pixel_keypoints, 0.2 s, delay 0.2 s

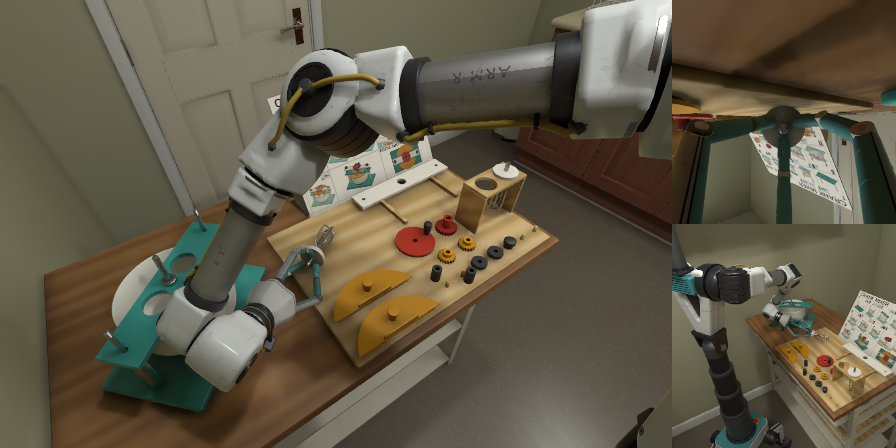R -58 82 746, 32 -34 88, -77 -63 4, 20, tips 0 -17 200, 14 8 199, -14 8 199. Base. Camera 616, -5 -72 -70

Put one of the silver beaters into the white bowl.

R446599500477563501467549500t500507500i496498500m504498500 B500500500
